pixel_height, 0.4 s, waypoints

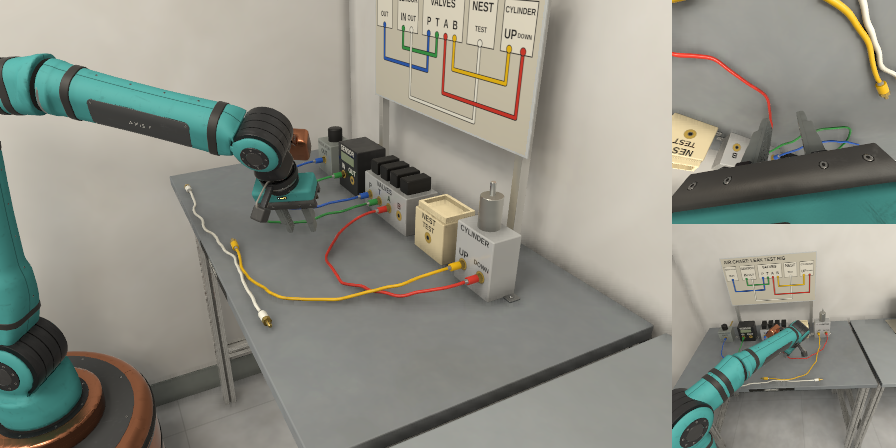R -84 472 935, 20 90 39, -97 12 21, 36. Camera 558, -2 45 89, 100 4 0

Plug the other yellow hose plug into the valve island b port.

R241222069500446511500
